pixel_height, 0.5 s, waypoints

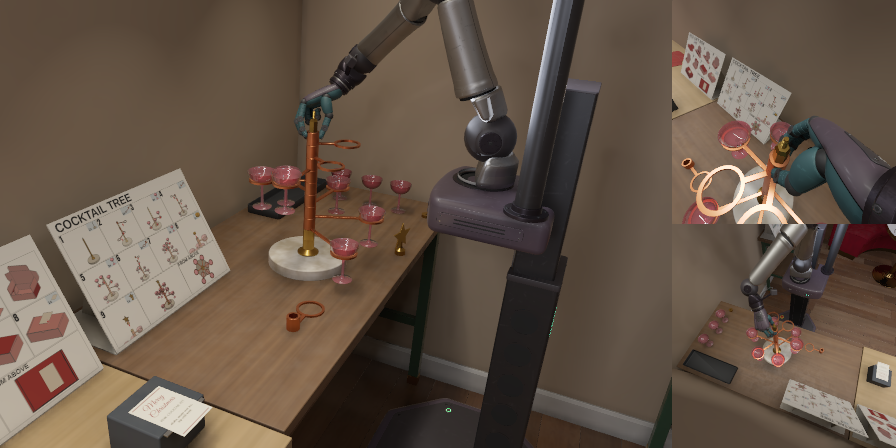R -37 404 1476, -3 91 -41, -100 0 7, 22, tips 15 27 124, 24 64 125, 6 64 125, -10 43 56, -22 41 51. Base. Camera 775, 2 41 91, 100 -6 0

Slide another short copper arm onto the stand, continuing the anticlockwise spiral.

R312133369499499500528t500481500i500519500m500519500r500498503l500499502 B500500500
